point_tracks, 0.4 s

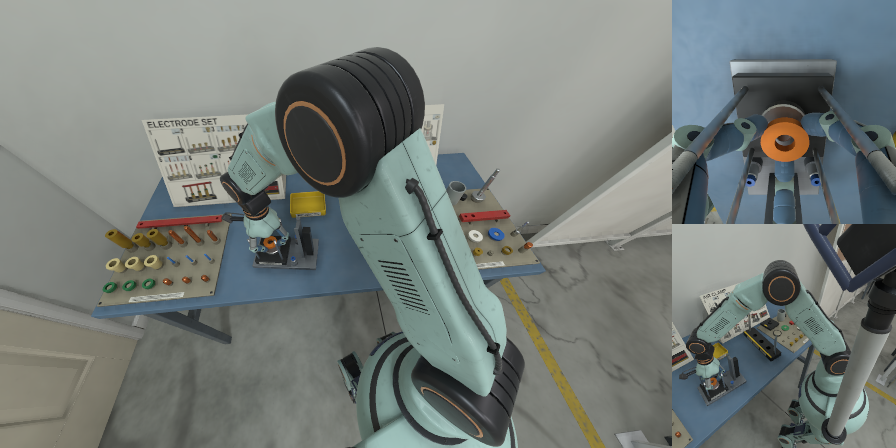R -202 56 686, -3 58 81, 54 -68 50, 34, tips 0 -24 146, 22 12 146, -22 13 146. Base. Head -24 54. Camera 1520, 0 -58 -81
0: (259.4, 217.8, 0.589)
1: (263.1, 247.7, 0.673)
2: (275.1, 235.0, 0.700)
3: (0.000, -0.024, 0.146)
4: (0.022, 0.012, 0.146)
5: (-0.022, 0.013, 0.146)
base: (0.000, 0.000, 0.000)
head: (-0.419, 0.948)

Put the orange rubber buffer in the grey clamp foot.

0: (259.6, 218.4, 0.591)
1: (264.9, 246.3, 0.679)
2: (273.6, 237.1, 0.698)
3: (0.000, -0.013, 0.142)
4: (0.009, 0.005, 0.140)
5: (-0.010, 0.005, 0.141)
